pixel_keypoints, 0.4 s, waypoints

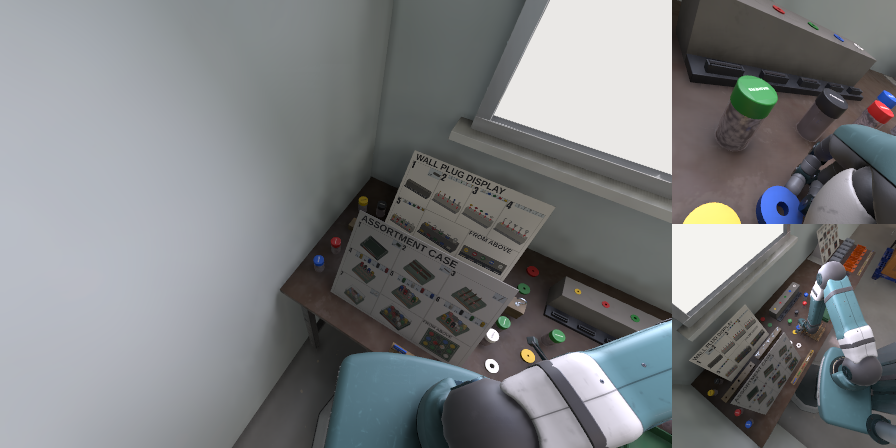R 584 403 835, -2 44 90, 100 -7 6, 20, tips 16 21 106, 17 68 108, 6 43 74. Base. Camera 910, 0 -58 -82

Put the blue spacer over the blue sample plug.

R743712484705713487715712486t500503500i500498499m500500495 B500500500
